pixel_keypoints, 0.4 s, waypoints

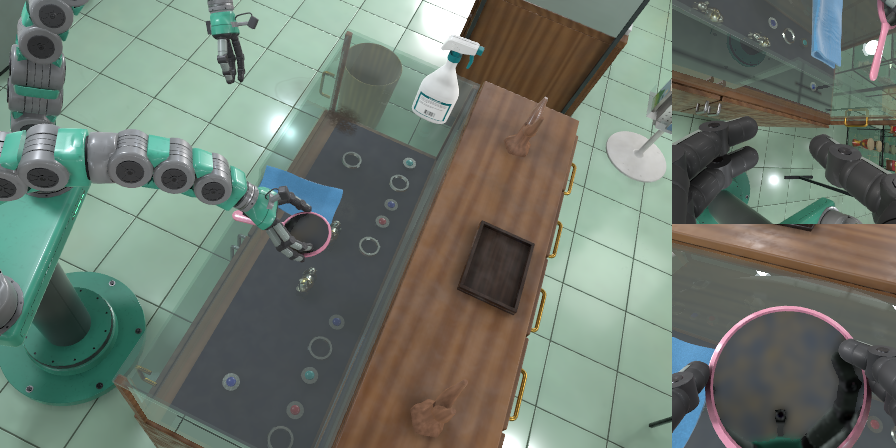R -69 13 1210, 71 42 56, -2 81 -59, 98, tips 0 -60 145, 12 46 147, -12 65 146. L -253 -361 1356, 11 95 30, -13 31 -94, 35, tips 0 26 146, 12 -26 147, -12 -25 147. Camera 1134, 16 -51 -85

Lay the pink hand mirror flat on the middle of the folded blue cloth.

R438417558479426551478479562t500515501i500500500m500478502 L388201500393280500400277500t500500500i500500500m500499500
